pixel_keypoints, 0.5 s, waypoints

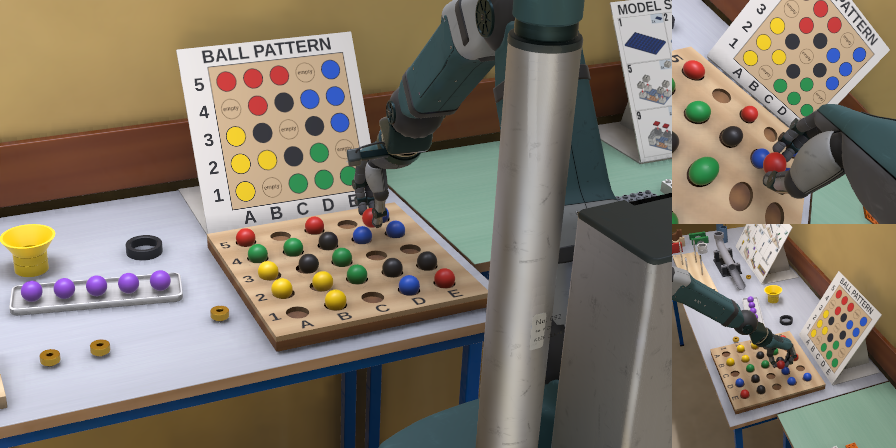R 55 -18 1679, -1 89 47, -30 -45 84, 24, tips 15 27 125, 24 67 125, 7 66 126. Base. Camera 1570, 1 -90 -44

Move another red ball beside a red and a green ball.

R462368513466482517458470508t500508498i500498500m499496498 B500500500
